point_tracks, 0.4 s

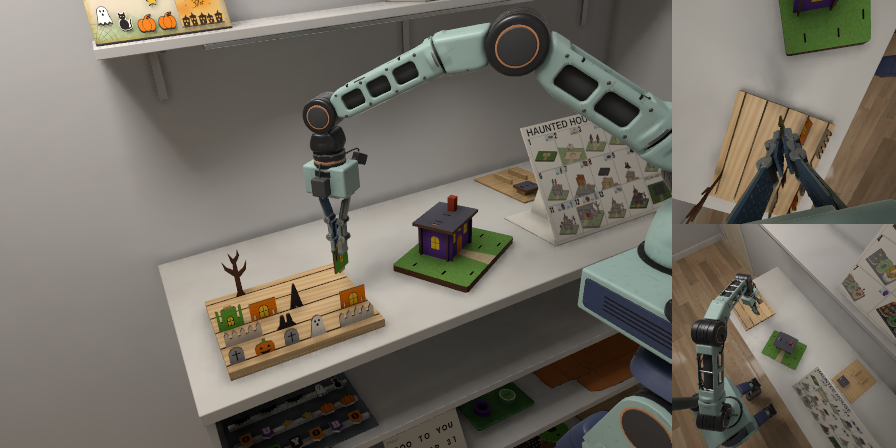R 7 42 1073, 10 89 44, 85 16 -51, 3. Base. Camera 650, -10 -89 -44
0: (332.4, 190.6, 1.020)
1: (333.5, 242.1, 1.079)
2: (342.7, 244.0, 1.068)
base: (0.000, 0.000, 0.000)

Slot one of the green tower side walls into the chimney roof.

0: (351.4, 175.0, 1.046)
1: (351.7, 227.0, 1.101)
2: (360.8, 227.3, 1.095)
